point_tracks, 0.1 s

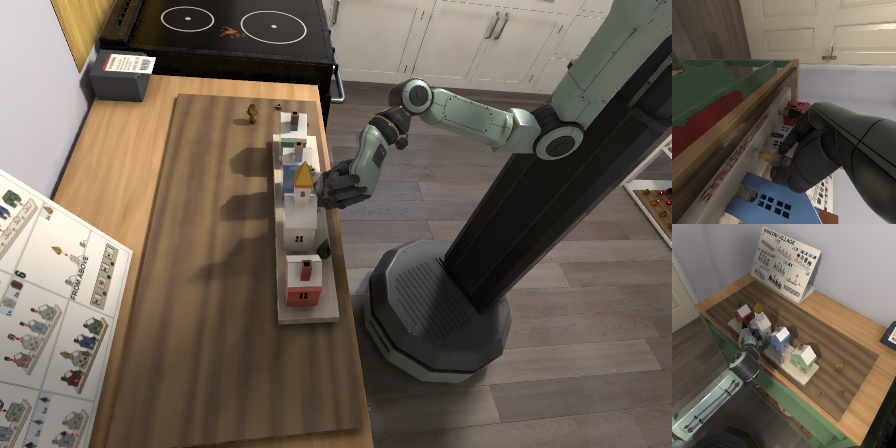R -29 -62 815, -87 35 35, 11 82 -57, 13, tips 20 32 148, 21 74 150, 9 54 76, -13 52 67. Base. Camera 695, 15 -61 -78
0: (373.5, 169.8, 0.773)
1: (320.6, 186.8, 0.824)
2: (321.9, 199.1, 0.806)
3: (0.020, 0.032, 0.148)
4: (0.021, 0.074, 0.150)
5: (0.009, 0.054, 0.076)
6: (-0.013, 0.052, 0.067)
base: (0.000, 0.000, 0.000)

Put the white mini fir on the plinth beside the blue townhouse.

0: (373.4, 170.3, 0.774)
1: (320.7, 189.5, 0.822)
2: (321.5, 197.0, 0.810)
3: (0.021, 0.040, 0.147)
4: (0.022, 0.067, 0.148)
5: (0.009, 0.053, 0.076)
6: (-0.013, 0.051, 0.068)
